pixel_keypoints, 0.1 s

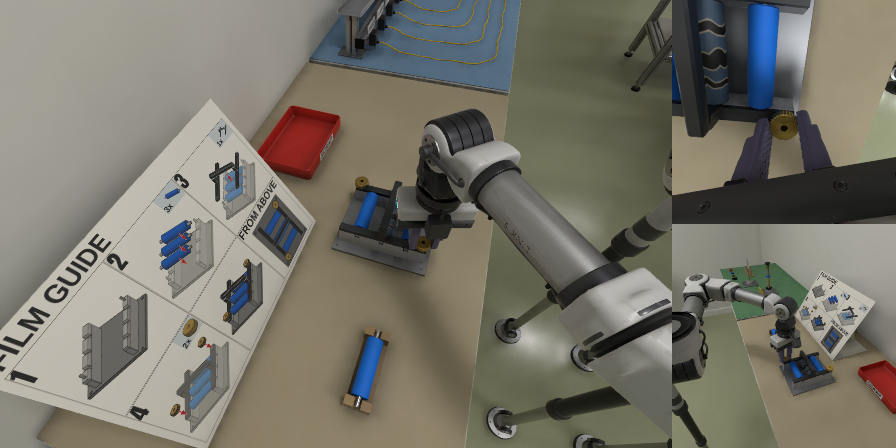R 151 29 583, 4 56 83, 100 -1 -5, 26. Base. Camera 576, -4 -56 -82

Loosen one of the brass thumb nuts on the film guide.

R600457495581523494592523496 B500500500
